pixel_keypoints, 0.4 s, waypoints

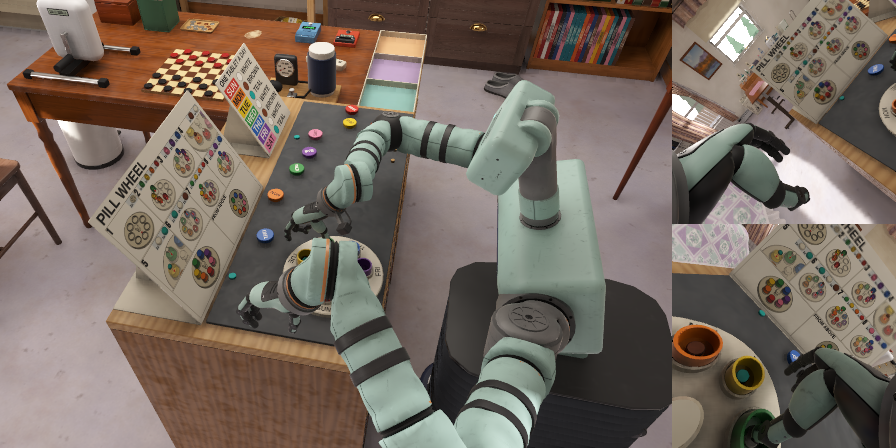R -64 37 1138, 0 70 71, -98 -16 15, 48, tips 12 -2 104, 12 81 104, 5 36 62. L -95 151 790, 0 70 72, 96 21 -20, 45, tips 13 -11 105, 18 -69 106, 3 -68 105. Camera 881, 1 -70 -72

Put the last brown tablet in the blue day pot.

R468455487483519489456511488t501501500i500499500m500500499 L431571501459653500417636501t500501500i500500500m500500501
